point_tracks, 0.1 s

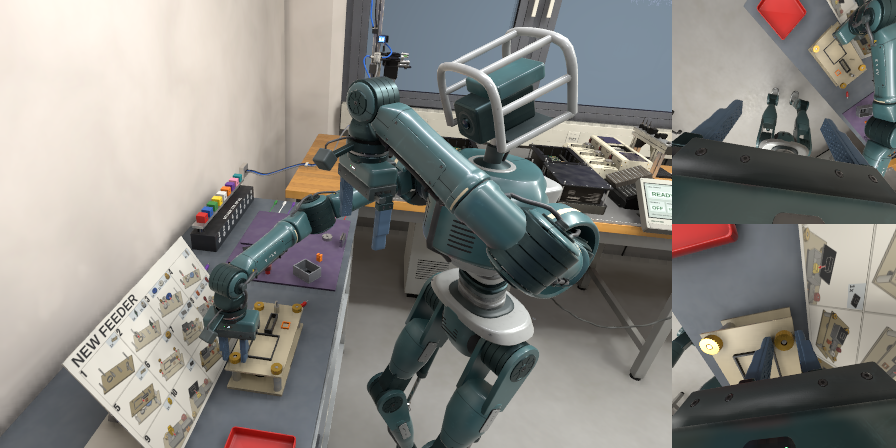R -229 297 970, -5 87 48, -99 -9 7, 31. L 43 1 724, -5 87 48, -41 -46 79, 110. Base. Camera 824, 5 -87 -48
0: (230.3, 313.2, 0.912)
1: (245.1, 355.2, 0.968)
2: (223.0, 352.7, 0.972)
10: (366.5, 156.3, 0.666)
11: (343.7, 207.1, 0.775)
12: (379.3, 242.6, 0.673)
base: (0.000, 0.000, 0.000)

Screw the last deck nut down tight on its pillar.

0: (230.5, 312.9, 0.913)
1: (245.4, 351.4, 0.978)
2: (222.5, 356.5, 0.961)
10: (366.4, 156.4, 0.666)
11: (343.7, 207.2, 0.775)
12: (379.2, 242.7, 0.673)
